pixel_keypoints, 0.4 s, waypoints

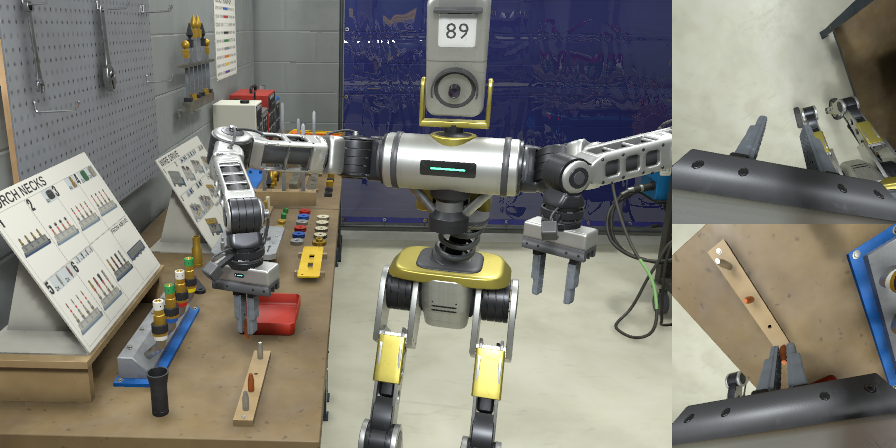R -161 184 1191, -1 96 29, -94 -11 31, 10. L 376 117 1136, -1 96 29, -72 -21 66, 47. Base. Camera 618, 1 -96 -29

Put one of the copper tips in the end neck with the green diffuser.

R376486575383575574375573571 L722500500697591500733607500 B500500500
